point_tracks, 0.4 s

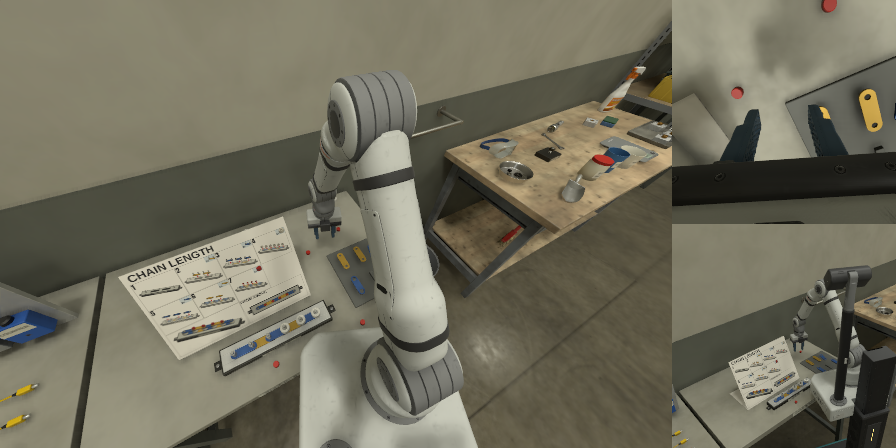R -40 38 838, 0 62 78, 99 -10 8, 46. Base. Camera 1635, 0 -64 -76
0: (322.8, 211.8, 0.744)
1: (314.9, 234.5, 0.835)
2: (333.1, 232.6, 0.841)
base: (0.000, 0.000, 0.000)

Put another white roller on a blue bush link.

0: (328.1, 193.1, 0.816)
1: (319.7, 214.6, 0.910)
2: (335.9, 211.5, 0.922)
